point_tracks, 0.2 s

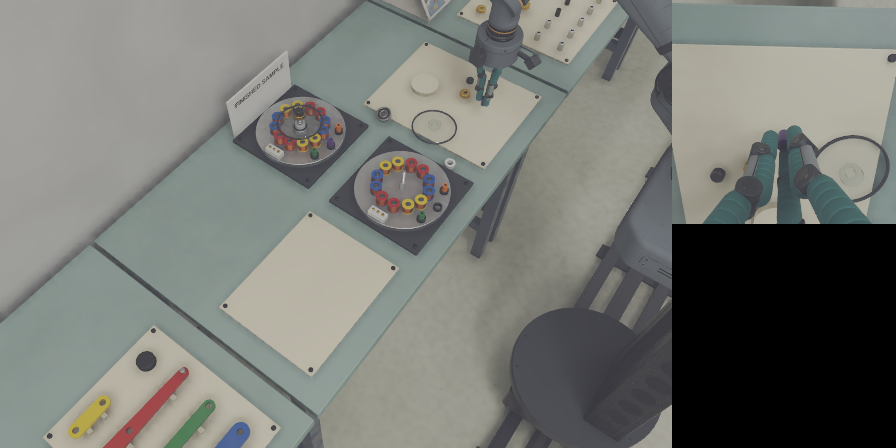R 364 -309 1512, 3 54 84, 11 83 -54, 11. Base. Camera 2035, -2 -55 -84
0: (493.1, 58.7, 1.412)
1: (482.5, 91.6, 1.521)
2: (485.6, 100.9, 1.504)
base: (0.000, 0.000, 0.000)

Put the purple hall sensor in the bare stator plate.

0: (486.3, 70.7, 1.381)
1: (476.3, 104.5, 1.489)
2: (479.0, 112.6, 1.474)
